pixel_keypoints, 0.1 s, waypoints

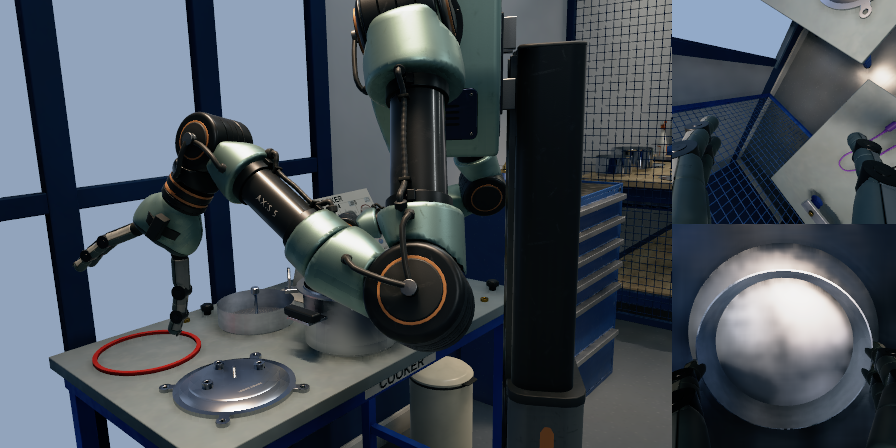R 35 241 1410, 5 98 20, -97 10 -24, 126, tips 0 -86 138, 12 85 139, -12 85 140. L -271 90 790, -53 79 30, 82 57 -7, 126, tips 0 75 145, 12 -74 147, -12 -74 147. Base. Camera 556, -4 -98 -20

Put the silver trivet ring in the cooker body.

R512576502544643501485654501t500524510i500483507m500483507 L338492500340647501254551499 B501500500
